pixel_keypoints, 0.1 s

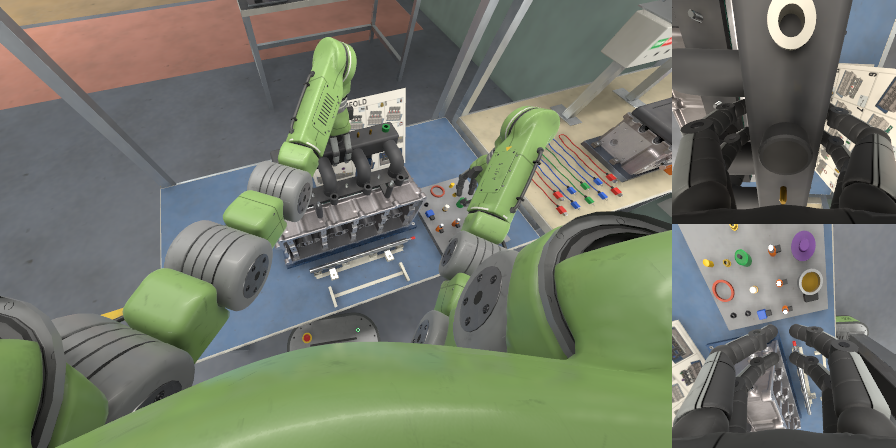R 395 -83 716, 0 45 89, 13 89 -44, 12, tips 18 -14 147, 18 14 146, -18 14 147, -18 -14 147. L 0 -227 734, 1 47 88, -33 -83 44, 75, tips 18 46 146, 18 -44 147, -18 -44 147, -18 46 147. Base. Camera 830, 0 -45 -89

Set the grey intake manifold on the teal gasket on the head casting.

R653419499t500500500i500500500m500500500r500500500 L498338500494372503505407497t500504500i500494500m500494500r500504500 B500500500
